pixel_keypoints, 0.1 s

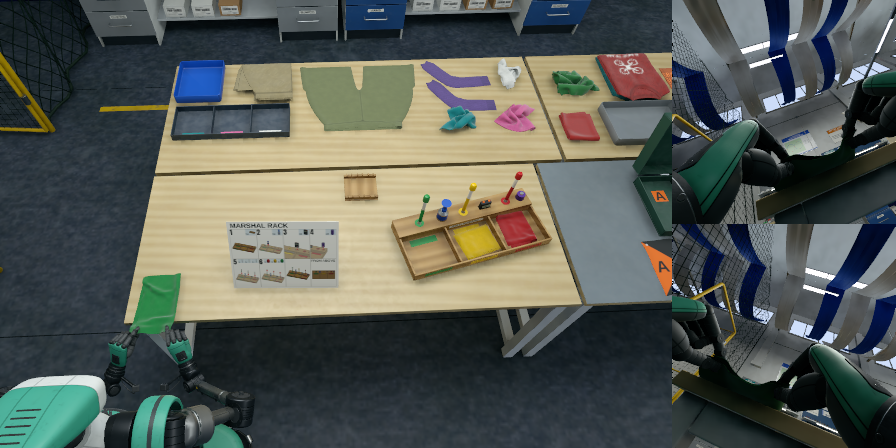R -634 399 1758, -46 -70 54, 0 -61 -80, 0, tips 15 38 125, 16 53 126, 6 45 63, -10 43 56, -22 42 51. L -751 403 1756, 38 -74 56, 0 61 79, 0, tips 15 -39 125, 16 -54 126, 6 -45 63, -10 -43 56, -22 -42 51. Base. Camera 1725, 0 -53 -84

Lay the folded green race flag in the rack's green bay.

R339690486332655494330649490t501514495i502487495m500500500r500500500l501500501 L277694485301656491299652492t501487495i502513495m500500501r500500500l500500500 B500500500
